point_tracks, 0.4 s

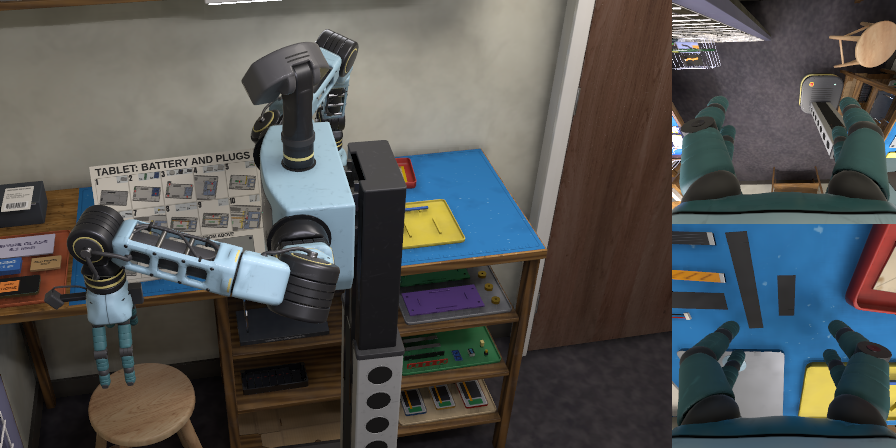R -11 -101 2411, 1 84 55, 98 -12 17, 93, tips 19 -54 131, 19 54 131, -19 55 131, -19 -55 132. L -341 195 1325, -1 81 59, -16 -58 80, 112, tips 19 66 131, 19 -66 131, -19 -66 131, -19 66 131. Base. Camera 2227, 1 -81 -59
0: (330.7, 150.7, 2.346)
1: (311.8, 190.0, 2.402)
2: (350.3, 185.5, 2.421)
3: (0.019, -0.054, 0.131)
4: (0.019, 0.054, 0.131)
5: (-0.019, 0.055, 0.131)
6: (-0.019, -0.055, 0.132)
10: (106.7, 288.5, 1.255)
11: (120.3, 318.6, 1.378)
12: (116.3, 377.2, 1.273)
13: (0.019, 0.066, 0.131)
14: (0.019, -0.066, 0.131)
15: (-0.019, -0.066, 0.131)
16: (-0.019, 0.066, 0.131)
base: (0.000, 0.000, 0.000)

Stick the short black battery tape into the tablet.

0: (331.4, 158.4, 2.364)
1: (319.1, 196.5, 2.423)
2: (344.6, 193.4, 2.437)
3: (0.019, -0.033, 0.116)
4: (0.019, 0.035, 0.117)
5: (-0.019, 0.036, 0.118)
6: (-0.019, -0.036, 0.119)
10: (106.7, 288.3, 1.255)
11: (120.3, 318.5, 1.378)
12: (116.3, 376.9, 1.273)
